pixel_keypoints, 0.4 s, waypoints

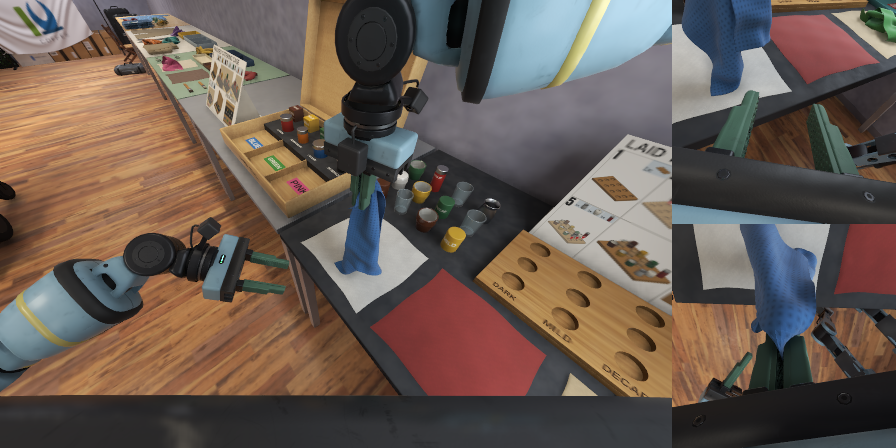R 41 -40 366, 0 66 75, 79 46 -40, 3. L -109 102 438, 93 24 27, 0 75 -66, 44. Base. Head 0 49. Camera 1320, 0 -66 -75

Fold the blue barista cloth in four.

R532387483519485484529493489 L378559500 B500500500
